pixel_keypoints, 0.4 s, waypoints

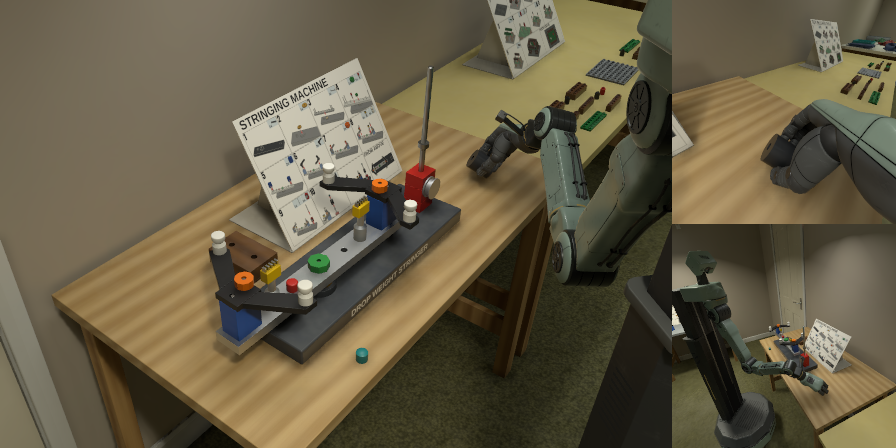R 360 -148 1637, -50 61 61, 25 -58 78, 41, tips 17 26 148, 27 86 150, 5 87 150, -16 73 145. Base. Camera 895, 1 -81 -59

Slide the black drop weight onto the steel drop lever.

R693379507644411500646397493t504535489i500476493m500487496r500500500
